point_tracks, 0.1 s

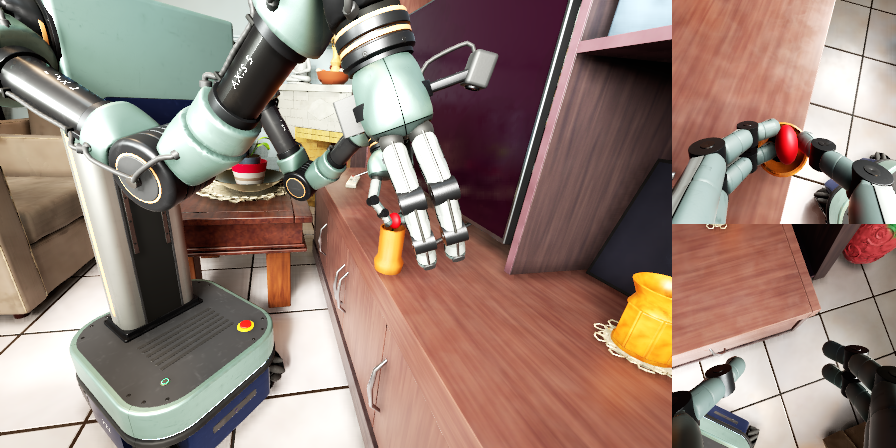R 84 5 284, 33 91 25, -7 29 -96, 69, tips 0 -44 145, 12 42 147, -12 43 147. L 126 -12 644, 15 98 -11, -91 9 -41, 15, tips 0 20 145, 12 -12 146, -12 -13 146. Camera 346, 5 -93 -37
0: (388.9, 97.2, 0.254)
1: (417.2, 215.4, 0.327)
2: (438.0, 245.2, 0.241)
3: (0.000, -0.044, 0.145)
4: (0.012, 0.042, 0.147)
5: (-0.012, 0.043, 0.147)
10: (385.3, 162.5, 0.657)
11: (387.8, 218.0, 0.637)
12: (401.4, 216.6, 0.651)
13: (0.000, 0.020, 0.145)
14: (0.012, -0.012, 0.146)
15: (-0.012, -0.013, 0.146)

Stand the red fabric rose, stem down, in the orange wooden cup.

0: (388.8, 97.1, 0.254)
1: (417.1, 215.3, 0.327)
2: (438.0, 245.1, 0.241)
4: (0.012, 0.043, 0.147)
5: (-0.012, 0.042, 0.147)
10: (385.3, 162.3, 0.657)
11: (387.1, 217.9, 0.637)
12: (402.0, 216.4, 0.652)
13: (0.000, 0.022, 0.145)
14: (0.012, -0.014, 0.146)
15: (-0.012, -0.015, 0.146)
